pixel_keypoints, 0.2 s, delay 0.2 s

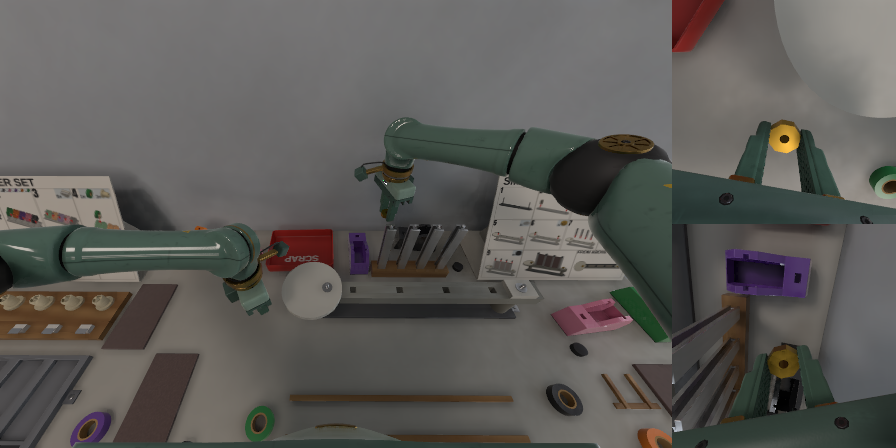R 140 -32 614, 0 68 73, -33 -69 64, 27. L -175 184 523, -1 68 73, 51 63 -58, 27. Base. Head 0 47. Camera 595, 0 -68 -73

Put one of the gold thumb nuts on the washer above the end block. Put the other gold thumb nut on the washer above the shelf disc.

R573388367567461393556449381 L409543507427592523421584488 B500500500
